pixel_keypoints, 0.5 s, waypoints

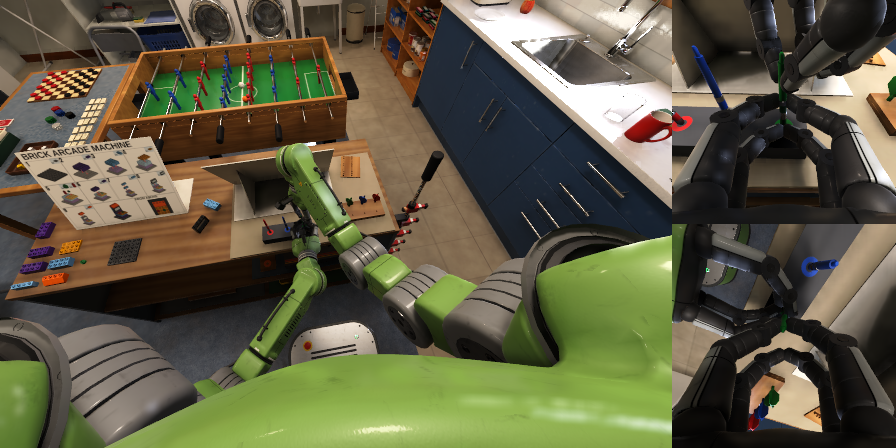R -105 -35 787, -1 50 87, -67 -65 37, 0, tips 18 -8 146, 18 9 146, -18 5 145, -18 -5 145. L -117 6 823, -17 -63 76, 98 -16 9, 1, tips 18 7 146, 18 -10 147, -18 -6 145, -18 5 145. Base. Camera 1550, 0 -49 -87

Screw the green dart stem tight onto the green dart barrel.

R466446480473483480468475486t500494500i500505500m500506500r500494500 L469543478471505481463508479t500506500i500494500m500494500r500506500 B500500500
